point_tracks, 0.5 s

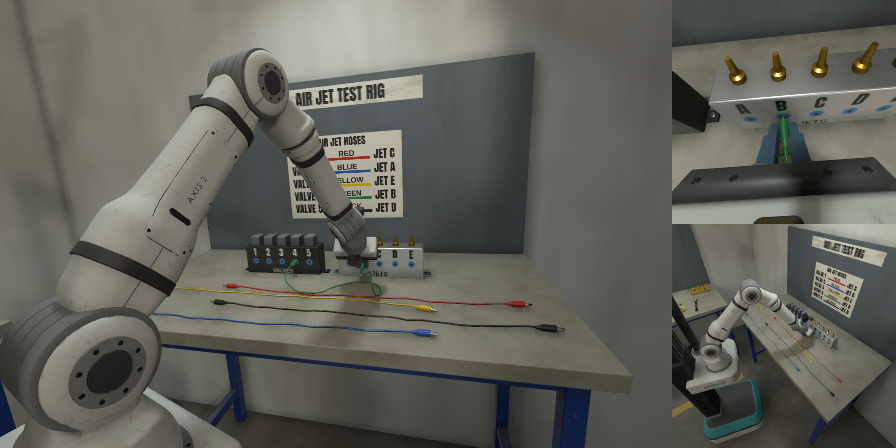R 76 114 957, 23 51 83, 96 -1 -26, 13. Base. Camera 370, -6 -98 -21
0: (353.6, 243.4, 0.858)
1: (355.6, 262.4, 0.961)
2: (366.8, 262.7, 0.953)
base: (0.000, 0.000, 0.000)

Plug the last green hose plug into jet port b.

0: (353.9, 243.4, 0.860)
1: (358.1, 262.4, 0.962)
2: (364.9, 262.6, 0.957)
